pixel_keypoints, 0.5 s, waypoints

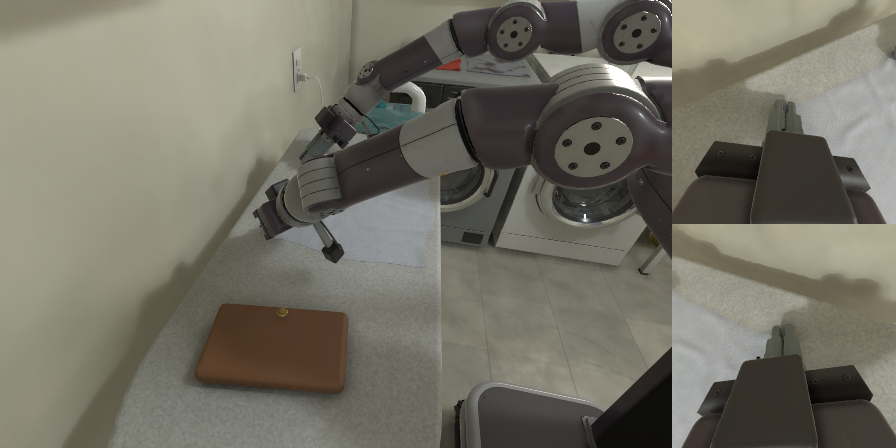R -65 -148 847, -67 70 26, -32 -59 75, 6. L -115 1 658, -46 22 86, 76 -41 51, 5. Camera 1314, 3 -78 -62

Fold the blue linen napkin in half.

R506341495472406499469400493 L460473504441496502431503506
